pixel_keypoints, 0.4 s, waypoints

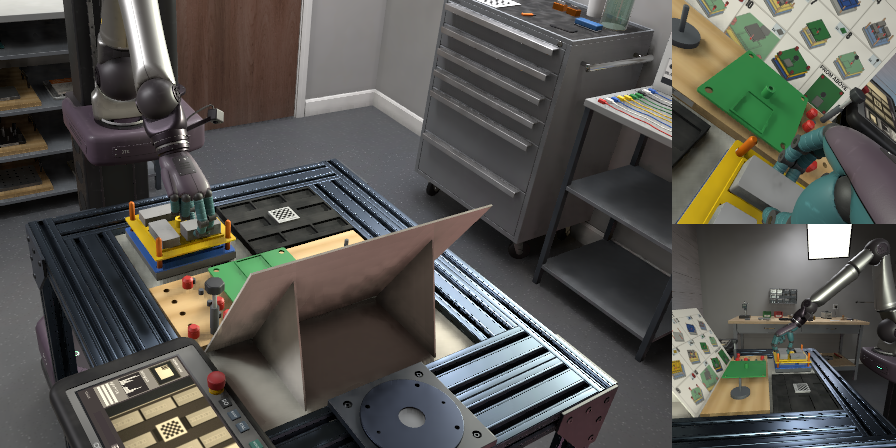R -262 0 1305, -8 85 52, 57 47 -68, 28, tips 15 26 124, 24 70 125, 7 69 125, -10 43 56, -22 42 51. Base. Camera 1643, 9 -84 -53

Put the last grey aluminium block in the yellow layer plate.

R359415500356494497364506504t502526492i499491498m499484494r500500500l500500500 B500500500
